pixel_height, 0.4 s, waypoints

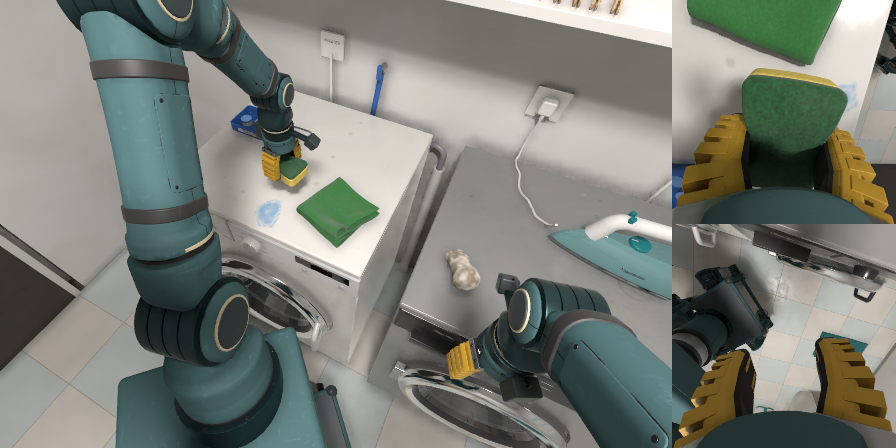R 221 517 118, 0 100 0, 100 0 -3, 51. L -118 573 583, 0 100 0, -57 0 -82, 50. Camera 687, 1 81 58, 100 -1 0

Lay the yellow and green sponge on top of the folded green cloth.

R483366170500500500499 L327179112500522500497
